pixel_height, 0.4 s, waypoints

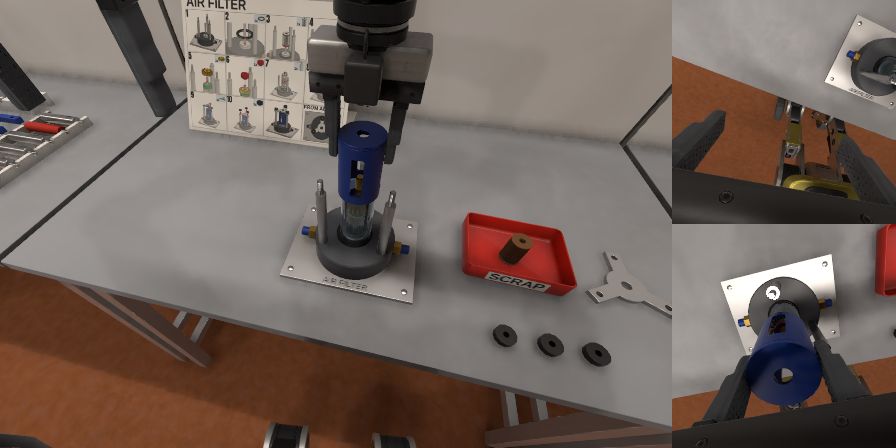R 32 209 298, 0 100 0, 97 0 -23, 58. L -204 112 233, 0 100 0, 100 0 -9, 110. Base. Head 5 50. Camera 425, 0 77 64, 100 0 0

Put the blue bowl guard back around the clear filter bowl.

R360155204500500500482 L089094314 B500500499 E500499
